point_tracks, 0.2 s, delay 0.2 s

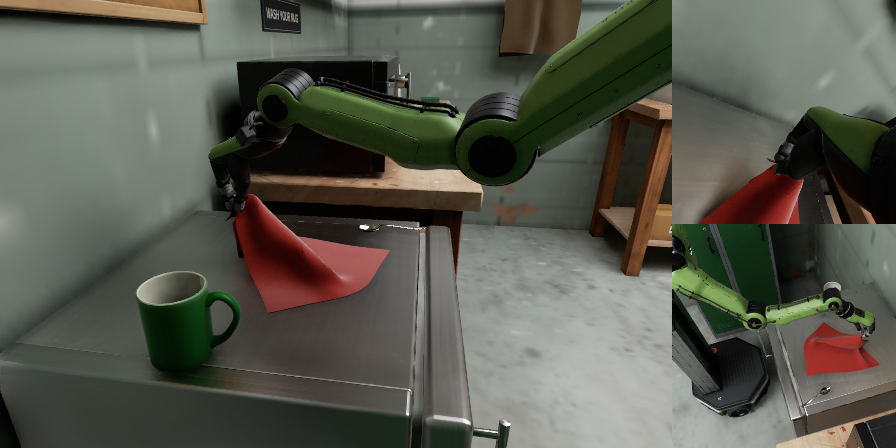R -176 -38 761, -8 86 50, -81 -34 47, 0, tips 14 34 125, 21 48 125, 4 51 126, -12 47 122. Camera 354, -2 -93 -37
0: (228.9, 132.6, 0.701)
1: (236.1, 202.4, 0.756)
2: (227.8, 198.6, 0.766)
3: (0.014, 0.034, 0.125)
4: (0.021, 0.048, 0.125)
5: (0.004, 0.051, 0.126)
6: (-0.012, 0.047, 0.122)

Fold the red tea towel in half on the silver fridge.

0: (231.5, 134.7, 0.709)
1: (238.0, 203.1, 0.766)
2: (229.8, 199.2, 0.775)
3: (0.016, 0.051, 0.120)
4: (0.021, 0.041, 0.122)
5: (0.004, 0.047, 0.124)
